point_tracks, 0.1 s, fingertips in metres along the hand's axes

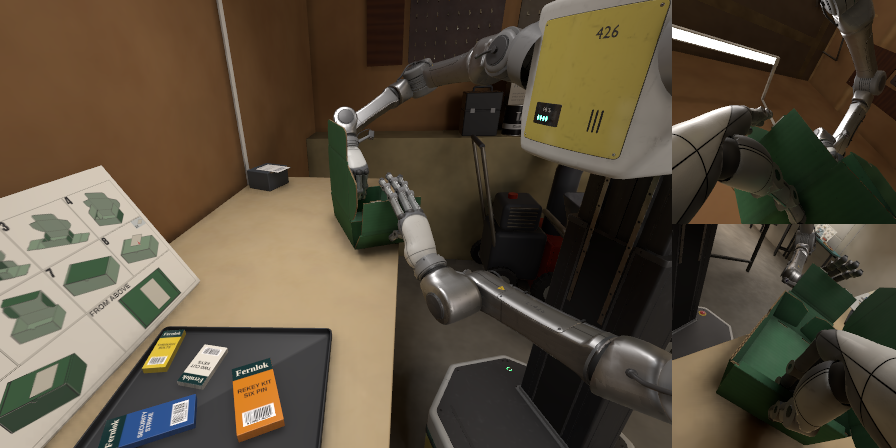R 73 -88 1002, 4 90 43, 20 42 -89, 3, tips 16 36 135, 25 55 136, 6 56 134, -11 57 131. L 136 -8 759, -39 -20 90, 11 96 26, 104, tips 12 -9 134, 28 -150 111, 5 -156 119, -17 -149 113. Camera 1263, -4 -90 -43
0: (358.2, 156.1, 0.950)
1: (357.7, 193.2, 1.012)
2: (359.7, 195.7, 0.992)
3 thumb: (0.016, 0.036, 0.135)
4 index: (0.025, 0.055, 0.136)
5 middle: (0.006, 0.056, 0.134)
6 ring: (-0.011, 0.057, 0.131)
10: (425.6, 230.8, 0.651)
11: (394.7, 244.3, 0.776)
12: (391.2, 193.6, 0.743)
13 thumb: (0.012, -0.009, 0.134)
14 index: (0.028, -0.150, 0.111)
15 middle: (0.005, -0.156, 0.119)
16 ring: (-0.017, -0.149, 0.113)

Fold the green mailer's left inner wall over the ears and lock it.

0: (358.1, 158.8, 0.954)
1: (357.9, 195.8, 1.014)
2: (359.6, 198.0, 0.997)
3 thumb: (0.022, 0.078, 0.114)
4 index: (0.019, 0.031, 0.124)
5 middle: (0.006, 0.047, 0.130)
6 ring: (-0.011, 0.051, 0.129)
10: (425.0, 228.5, 0.655)
11: (393.9, 242.1, 0.779)
12: (390.4, 191.5, 0.746)
13 thumb: (0.011, -0.008, 0.133)
14 index: (0.028, -0.150, 0.110)
